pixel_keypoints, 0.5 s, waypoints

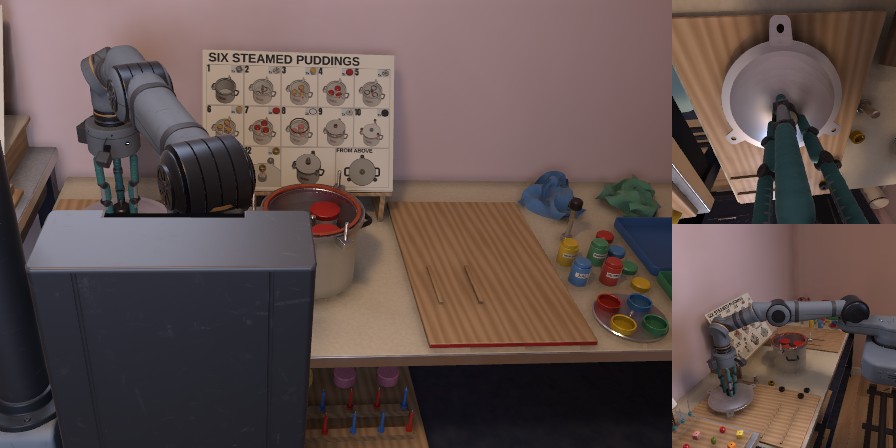R -449 -34 1475, -6 84 54, 70 -35 63, 38. Base. Camera 864, 7 -84 -54

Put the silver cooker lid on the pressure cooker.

R279335446272423450296412447 B500500500
